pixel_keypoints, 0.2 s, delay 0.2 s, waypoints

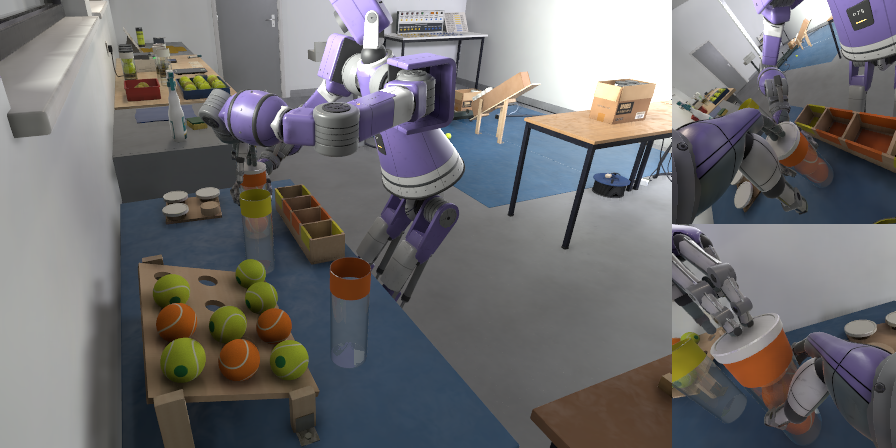R -236 -73 1336, 18 88 -44, -98 12 -18, 67, tips 15 4 125, 24 87 125, 6 87 126, -10 43 56. L -240 -143 1234, -2 86 52, -12 51 -85, 93, tips 15 6 124, 24 -101 125, 8 -103 123, -10 -40 66. Base. Camera 668, 0 -89 -46

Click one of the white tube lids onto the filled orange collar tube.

R412410499430458499404463501t503536495i498482499m499484498r500500500 L405362509404437508414417500t500500500i500503501m497507504r500500500 B500500500
